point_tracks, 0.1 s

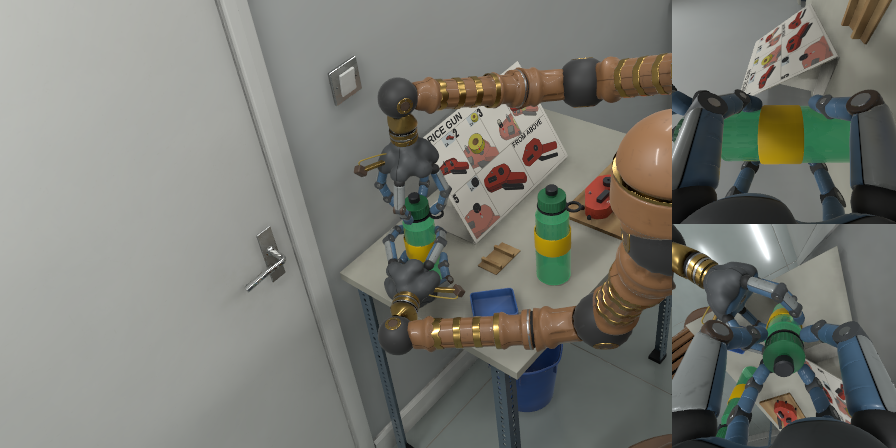R 179 -43 1762, 19 75 63, 41 -65 64, 69, tips 0 -45 179, 44 0 178, 0 44 179, -44 0 179. L 203 47 1841, 26 -66 70, 81 55 22, 96, tips 0 60 178, 55 1 178, -2 -56 178, -60 -2 178. Base. Camera 1363, -19 -75 -64
0: (407.3, 161.0, 1.686)
1: (407.4, 216.4, 1.734)
2: (421.1, 191.3, 1.791)
3: (0.000, -0.045, 0.179)
4: (0.044, 0.000, 0.178)
5: (0.000, 0.044, 0.179)
6: (-0.044, 0.000, 0.179)
10: (411.3, 279.6, 1.757)
11: (440.4, 256.5, 1.854)
12: (401.9, 229.6, 1.829)
13: (0.000, 0.060, 0.178)
14: (0.055, 0.001, 0.178)
15: (-0.002, -0.056, 0.178)
16: (-0.060, -0.002, 0.178)
base: (0.000, 0.000, 0.000)

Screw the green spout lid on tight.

0: (407.0, 160.8, 1.685)
1: (409.1, 216.6, 1.731)
2: (419.0, 190.9, 1.792)
3: (0.000, -0.044, 0.179)
5: (0.000, 0.045, 0.179)
6: (-0.045, 0.000, 0.179)
10: (411.3, 279.6, 1.758)
11: (438.0, 254.7, 1.853)
12: (404.4, 231.3, 1.830)
13: (0.000, 0.047, 0.175)
14: (0.040, -0.010, 0.174)
15: (0.009, -0.041, 0.174)
16: (-0.044, 0.010, 0.175)
